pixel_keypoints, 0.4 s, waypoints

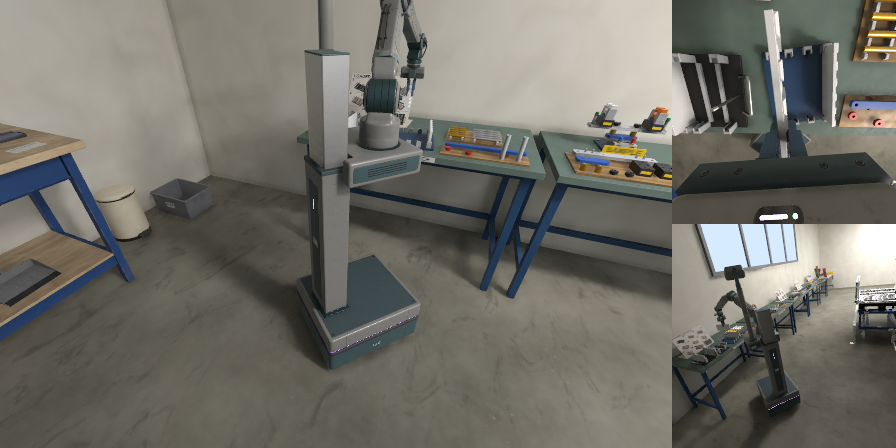R 373 -659 1527, 0 82 57, 96 16 -24, 12. Base. Camera 569, 0 -82 -57

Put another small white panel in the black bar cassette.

R545264525541302523545303525 B500500500
